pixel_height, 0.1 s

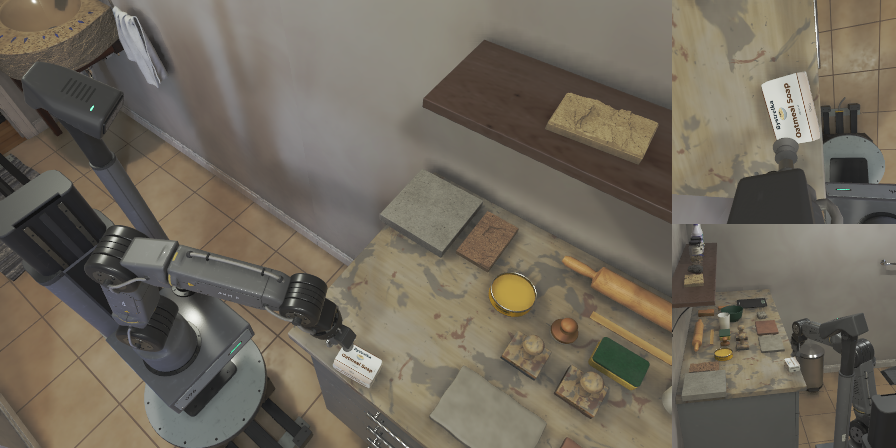R -31 926 347, 35 93 -9, -54 13 -83, 40. Base. Camera 1013, -5 82 58, 100 6 0

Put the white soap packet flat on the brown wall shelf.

R348347080500501505460
